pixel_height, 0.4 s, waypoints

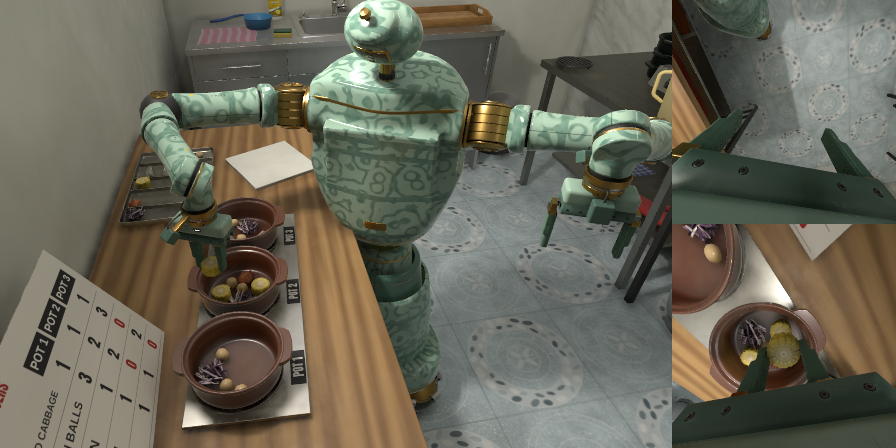R -273 665 757, 0 100 1, -97 0 25, 41. L 435 541 657, 0 100 0, 96 0 -28, 110. Base. Camera 794, -1 60 80, 100 1 0

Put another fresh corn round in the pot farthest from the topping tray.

R232308120499492500498 L580244253500500500500 B500500500
